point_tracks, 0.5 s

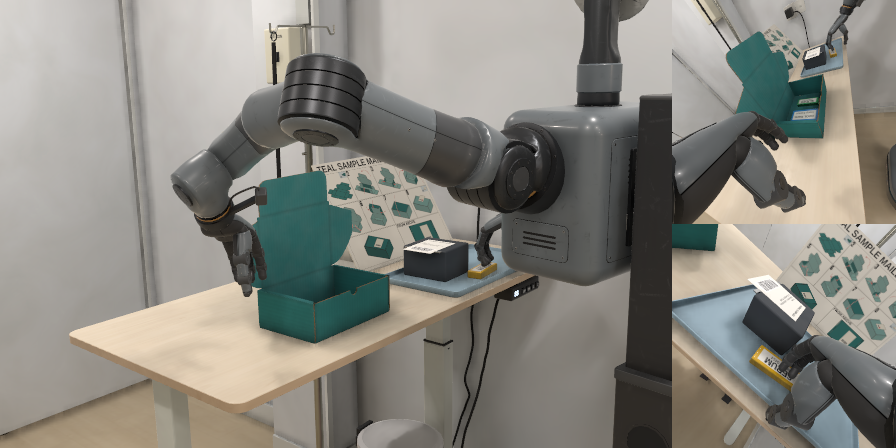R 392 88 1788, 7 98 16, -82 -3 57, 52, tips 16 12 124, 27 80 124, 6 80 124, -16 81 121. L -145 96 1274, 21 96 19, -7 21 -98, 70, tips 17 -3 124, 28 -90 125, 6 -90 125, -16 -90 121. Base. Camera 1392, -3 -98 -21
0: (495.9, 210.2, 1.768)
1: (512.1, 260.3, 1.767)
2: (483.9, 258.5, 1.808)
3: (0.016, 0.012, 0.124)
4: (0.027, 0.080, 0.124)
5: (0.006, 0.080, 0.124)
6: (-0.016, 0.081, 0.121)
10: (234.2, 211.5, 1.251)
11: (245.6, 286.5, 1.230)
12: (255.1, 271.7, 1.318)
13: (0.017, -0.003, 0.124)
14: (0.028, -0.090, 0.125)
15: (0.006, -0.090, 0.125)
16: (-0.016, -0.090, 0.121)
base: (0.000, 0.000, 0.000)

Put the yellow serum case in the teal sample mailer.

0: (493.3, 200.6, 1.789)
1: (509.2, 250.3, 1.788)
2: (480.6, 248.3, 1.830)
3: (0.017, 0.012, 0.124)
4: (0.027, 0.082, 0.126)
5: (0.006, 0.083, 0.126)
10: (233.9, 211.5, 1.252)
11: (245.2, 286.4, 1.230)
12: (254.7, 271.7, 1.319)
13: (0.017, -0.004, 0.123)
14: (0.027, -0.090, 0.125)
